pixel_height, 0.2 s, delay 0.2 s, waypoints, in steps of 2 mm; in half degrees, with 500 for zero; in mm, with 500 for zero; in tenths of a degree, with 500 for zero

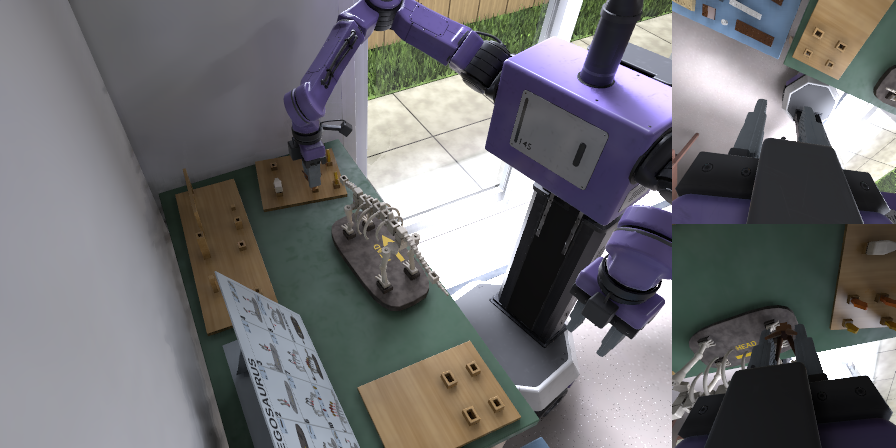R -92 821 909, 0 100 1, -35 -1 94, 26. L 350 671 381, 0 100 0, -59 0 80, 40. Base. Camera 1822, -3 74 68, 100 4 0

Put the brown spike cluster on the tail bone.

R333198508499495499490 L590333575501500500500 B500500500
